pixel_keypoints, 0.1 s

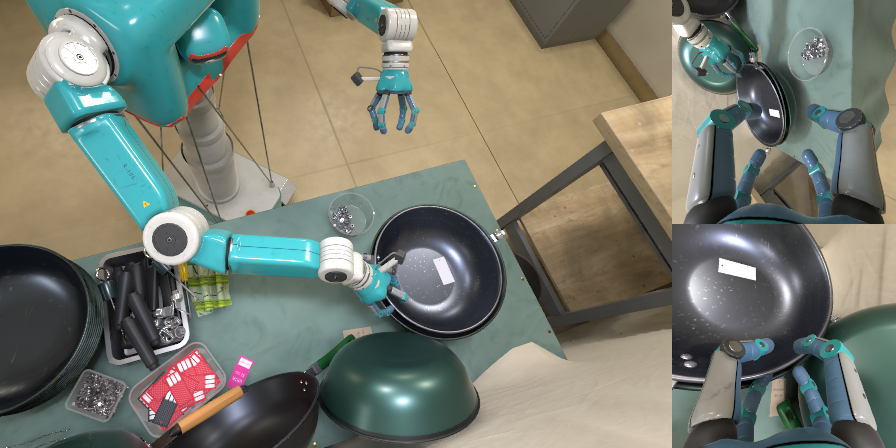R 128 166 875, 60 46 66, -34 89 -30, 34, tips 0 -24 123, 23 0 123, 0 23 123, -28 0 123. L 132 -229 919, 0 94 35, -82 -20 53, 66, tips 0 40 123, 40 0 123, 0 -40 123, -40 0 123. Camera 987, 13 -37 -92

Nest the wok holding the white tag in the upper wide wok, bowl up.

R520573489555582492546624488t500495500i506500501m500507501r494500500 L557273500538352502573356498t500500500i500500500m500500500r499500500
